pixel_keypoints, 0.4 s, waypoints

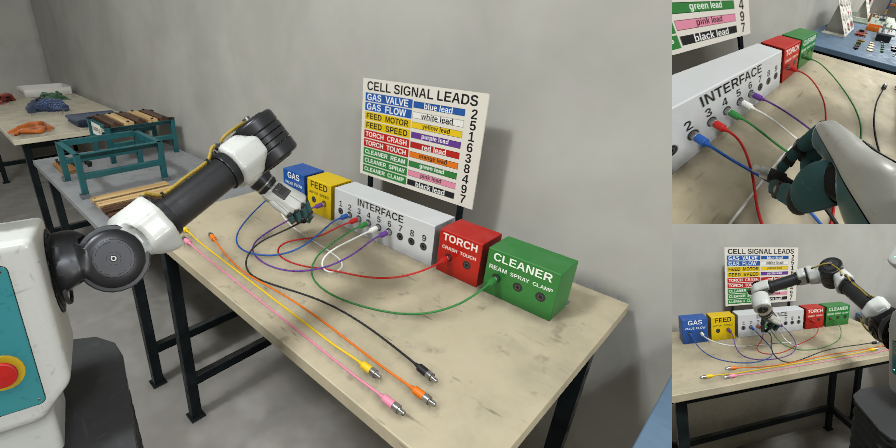R -89 -16 1217, 28 62 74, 82 25 -52, 2, tips 17 36 125, 16 61 126, 6 45 62, -10 43 56, -22 41 51. Base. Camera 587, 1 -91 -42

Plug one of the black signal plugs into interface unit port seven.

R452446500465488498469490502t500511497i501489496m500500500r500500500l501499501 B455447458
